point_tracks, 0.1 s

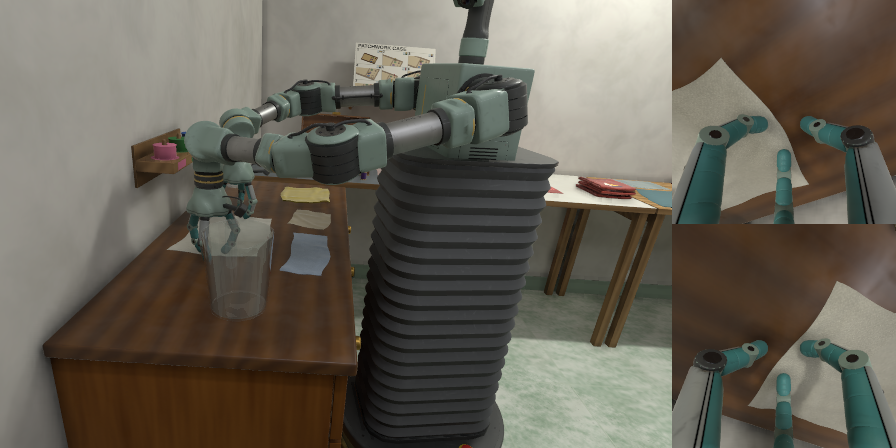R -279 -35 1175, -8 93 35, 0 35 -94, 43, tips 0 -30 146, 26 15 146, -26 14 146. L -280 58 927, -8 93 35, 1 35 -94, 43, tips 0 30 147, 26 -15 146, -26 -15 146. Base. Camera 565, 7 -93 -35
0: (236.3, 169.3, 1.133)
1: (239.1, 207.2, 1.205)
2: (234.1, 214.3, 1.145)
3: (0.000, -0.030, 0.146)
4: (0.026, 0.015, 0.146)
5: (-0.026, 0.014, 0.146)
10: (208.5, 197.7, 0.885)
11: (206.1, 254.8, 0.897)
12: (214.0, 243.2, 0.956)
13: (0.000, 0.030, 0.147)
14: (0.026, -0.015, 0.146)
15: (-0.026, -0.015, 0.146)
base: (0.000, 0.000, 0.000)

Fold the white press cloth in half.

0: (236.2, 170.5, 1.133)
1: (238.9, 208.6, 1.202)
2: (234.4, 215.2, 1.149)
3: (0.000, -0.025, 0.146)
4: (0.022, 0.013, 0.146)
5: (-0.022, 0.012, 0.146)
10: (208.4, 198.3, 0.886)
11: (206.4, 254.7, 0.901)
12: (213.5, 244.2, 0.954)
13: (0.000, 0.025, 0.147)
14: (0.022, -0.013, 0.147)
15: (-0.022, -0.013, 0.147)
base: (0.000, 0.000, -0.001)
